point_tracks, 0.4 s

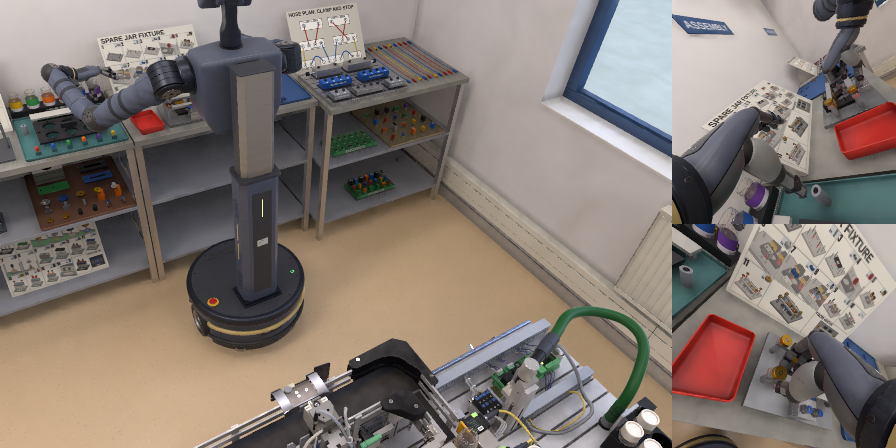R -698 -504 2271, -7 75 66, -41 -62 67, 10, tips 13 30 124, 16 65 126, 7 45 69, -10 42 62, -21 41 55. L -939 -555 2217, 26 42 87, -60 78 -20, 96, tips 15 12 123, 21 -106 124, 4 -106 125, -13 -107 122, -28 -104 102. Base. Camera 1247, 8 -75 -65
0: (164.0, 75.4, 2.192)
1: (168.5, 103.9, 2.261)
2: (167.0, 100.4, 2.281)
3: (0.013, 0.030, 0.124)
4: (0.016, 0.065, 0.126)
5: (0.007, 0.045, 0.069)
6: (-0.010, 0.042, 0.062)
7: (-0.021, 0.041, 0.055)
10: (85.3, 67.1, 2.112)
11: (94.8, 97.2, 2.205)
12: (114.3, 76.6, 2.228)
13: (0.015, 0.012, 0.123)
14: (0.021, -0.106, 0.124)
15: (0.004, -0.106, 0.125)
16: (-0.013, -0.107, 0.122)
17: (-0.028, -0.104, 0.102)
base: (0.000, 0.000, 0.000)

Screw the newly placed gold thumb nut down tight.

0: (163.9, 75.3, 2.192)
1: (168.6, 104.2, 2.257)
2: (166.8, 99.9, 2.283)
3: (0.012, 0.024, 0.125)
4: (0.017, 0.069, 0.126)
5: (0.007, 0.045, 0.068)
10: (85.3, 67.1, 2.112)
11: (94.9, 97.2, 2.205)
12: (114.3, 76.5, 2.228)
